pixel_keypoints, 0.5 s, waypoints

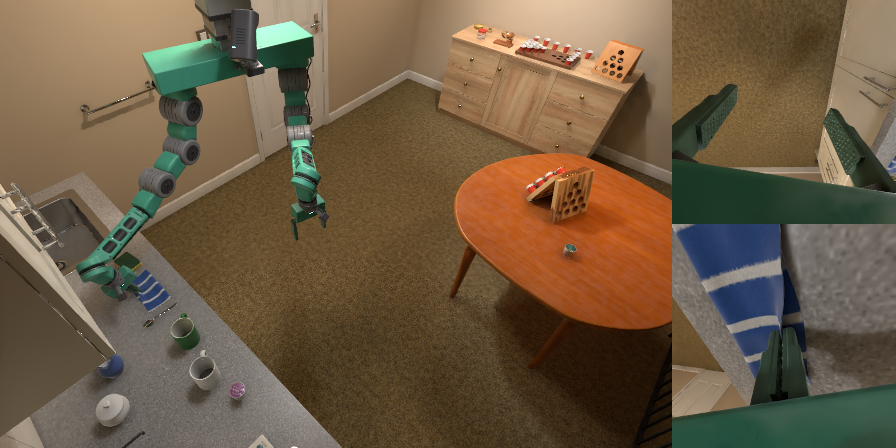R -776 267 1516, 24 46 85, -64 73 -22, 2. L -96 23 1405, 0 68 73, -86 38 -35, 104. Base. Camera 1301, 0 -68 -73

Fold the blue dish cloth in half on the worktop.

R282584499308594500300604498 B500500500
